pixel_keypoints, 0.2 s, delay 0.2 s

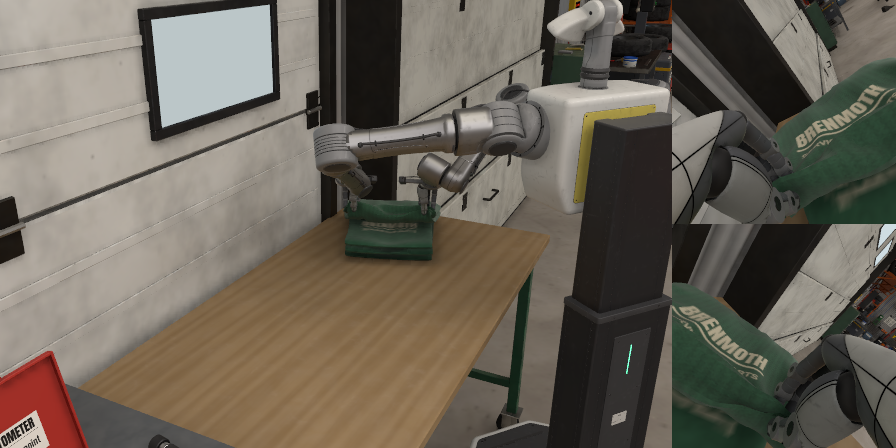R 276 -48 2166, 3 83 56, 11 -56 82, 5, tips 17 40 134, 25 61 135, 7 62 135, -11 57 132. L 57 -56 2191, 3 83 56, -11 56 -82, 5, tips 17 -43 133, 24 -63 135, 6 -65 136, -12 -58 131. Base. Camera 1697, -1 -93 -37

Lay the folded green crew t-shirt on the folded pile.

R588437492586488496586484492t502516494i498490496m500496498r500499499 L515434492517484496516480492t501487495i499511496m500506497r500500500
